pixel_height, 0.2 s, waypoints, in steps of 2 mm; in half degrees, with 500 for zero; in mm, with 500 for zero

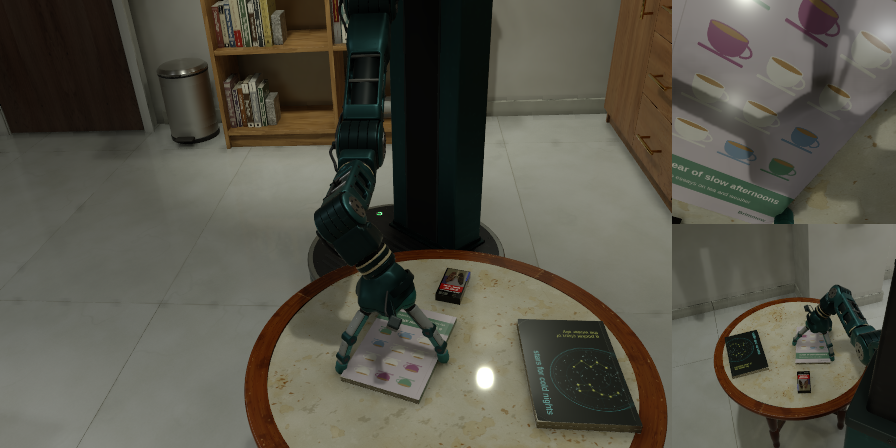R 34 704 769, -1 100 0, -90 -1 43, 148, tips 0 -97 145, 81 47 147, -81 47 147. Camera 1171, -4 52 86, 100 7 0

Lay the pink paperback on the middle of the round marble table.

R410348232500509499500t500508504i495495503m505495503
